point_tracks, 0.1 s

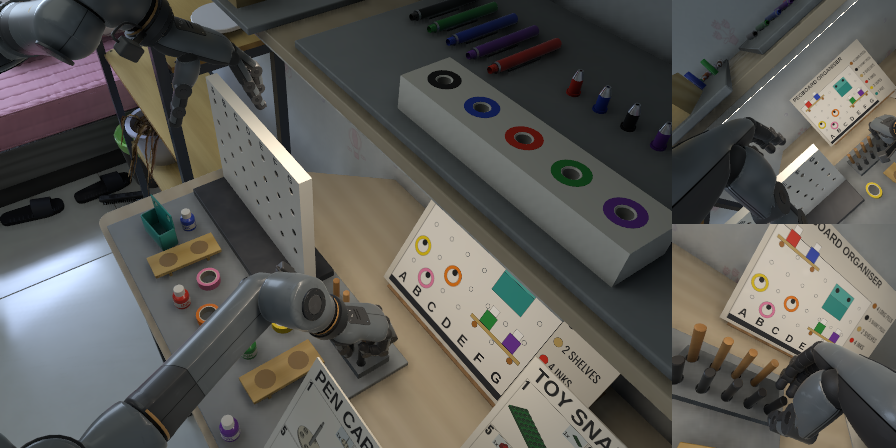R 40 202 978, 0 69 73, 95 -22 20, 27, tips 17 25 123, 25 69 125, 6 68 124, -13 40 67. L -165 -162 827, 0 69 73, -90 32 -30, 96, tips 17 13 122, 29 -106 123, 6 -107 125, -18 -107 121. Camera 921, 0 -69 -73
0: (361.7, 303.0, 0.890)
1: (345.7, 349.7, 0.973)
2: (372.7, 342.3, 0.983)
3: (0.017, 0.025, 0.123)
4: (0.025, 0.069, 0.125)
5: (0.006, 0.068, 0.124)
6: (-0.013, 0.040, 0.067)
10: (202.2, 26.2, 0.740)
11: (175.4, 117.5, 0.810)
12: (255.3, 95.6, 0.845)
13: (0.017, 0.013, 0.122)
14: (0.029, -0.106, 0.123)
15: (0.006, -0.107, 0.125)
16: (-0.018, -0.107, 0.121)

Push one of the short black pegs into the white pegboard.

0: (361.6, 305.9, 0.896)
1: (345.9, 352.0, 0.978)
2: (372.6, 344.7, 0.988)
3: (0.017, 0.025, 0.124)
5: (0.006, 0.069, 0.124)
6: (-0.013, 0.040, 0.066)
10: (202.1, 26.2, 0.740)
11: (175.3, 117.4, 0.810)
12: (255.3, 95.6, 0.845)
